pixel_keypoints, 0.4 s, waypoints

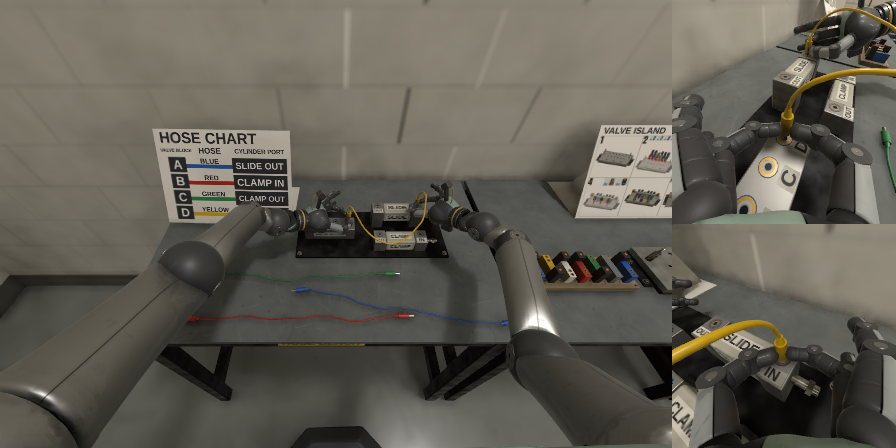R 258 -70 902, -48 -33 81, 85 -42 33, 6, tips 0 -15 129, 23 77 145, 0 9 131, -23 77 146. L 38 -25 881, 86 -9 50, 42 68 -61, 7, tips 0 15 129, 23 -90 138, 0 -9 131, -23 -90 138. Base. Camera 723, 0 -66 -75

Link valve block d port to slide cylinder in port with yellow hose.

R608486508577471510581467506t500516490i500501500m500476482r500500500 L477491501512489504510484498t500498499i500500500m500503498r500500500 B500500500
